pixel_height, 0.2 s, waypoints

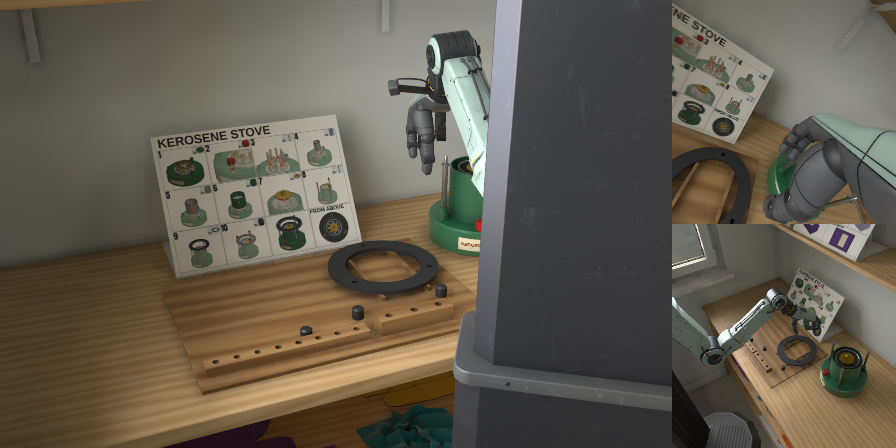R 162 471 1370, 0 100 2, -8 -2 100, 67, tips 20 15 149, 31 102 150, 8 101 150, -14 48 80. Base. Camera 721, -1 41 91, 100 2 0

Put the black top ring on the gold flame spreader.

R414180215497494500484t500508500i500490500m500490500r500500500 B500500500
